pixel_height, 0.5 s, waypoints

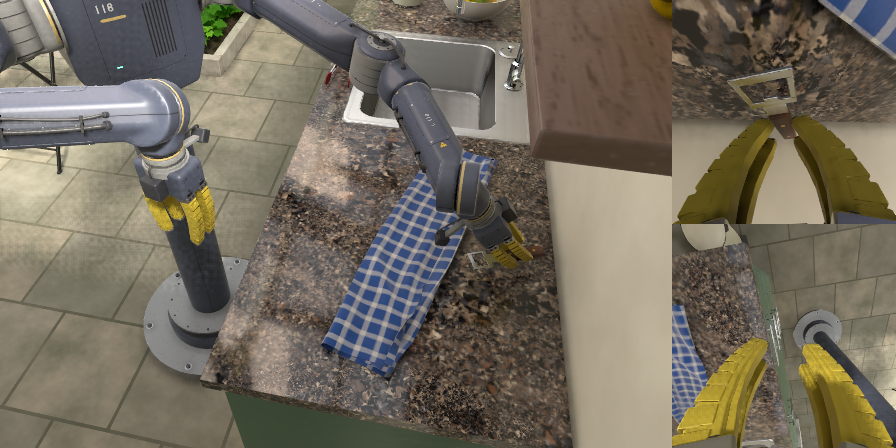R -256 655 603, 0 100 1, -89 -1 45, 43. L 354 780 653, 63 78 6, -9 0 100, 21. Camera 837, 0 73 68, 100 0 0

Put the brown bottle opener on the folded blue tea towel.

R186226183500500500499 L477183069500434502495
